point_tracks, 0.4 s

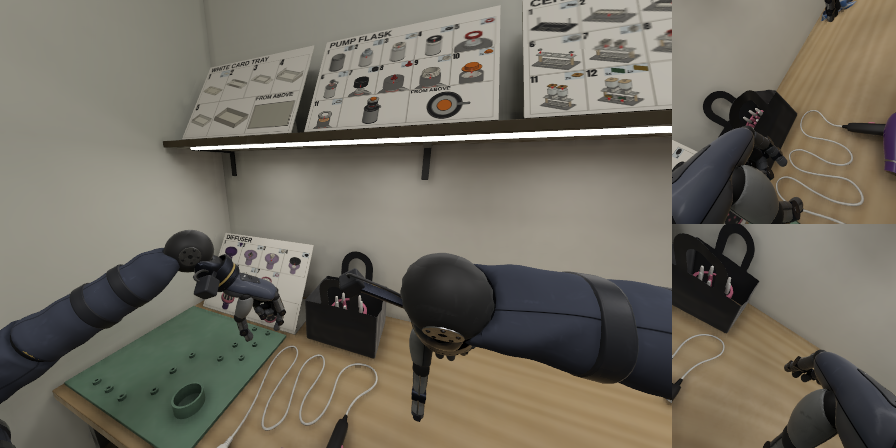R 137 227 340, 0 97 25, 52 -21 83, 96, tips 15 -12 123, 21 106 124, 4 106 125, -13 107 122, -28 104 102. L -155 224 479, 1 97 25, -86 13 -50, 26, tips 15 -19 124, 16 -76 125, 6 -44 74, -10 -40 66, -22 -39 60. Base. Head 32 14. Camera 539, 0 -97 -25
0: (434.2, 303.4, 0.311)
1: (416.9, 407.4, 0.293)
2: (432.0, 347.9, 0.388)
3: (0.015, -0.012, 0.123)
4: (0.021, 0.106, 0.124)
5: (0.004, 0.106, 0.125)
6: (-0.013, 0.107, 0.122)
7: (-0.028, 0.104, 0.102)
10: (257.0, 277.4, 0.449)
11: (251.0, 332.7, 0.467)
12: (273.0, 324.8, 0.490)
13: (0.015, -0.019, 0.124)
14: (0.016, -0.076, 0.125)
15: (0.006, -0.044, 0.074)
16: (-0.010, -0.040, 0.066)
17: (-0.022, -0.039, 0.060)
base: (0.000, 0.000, 0.000)
head: (0.551, 0.249)

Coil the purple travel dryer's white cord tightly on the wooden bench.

0: (434.1, 303.5, 0.311)
1: (416.9, 407.5, 0.293)
2: (432.0, 347.9, 0.388)
10: (241.3, 298.0, 0.426)
11: (235.7, 353.0, 0.450)
12: (259.8, 348.2, 0.462)
15: (0.006, -0.044, 0.075)
17: (-0.021, -0.039, 0.060)
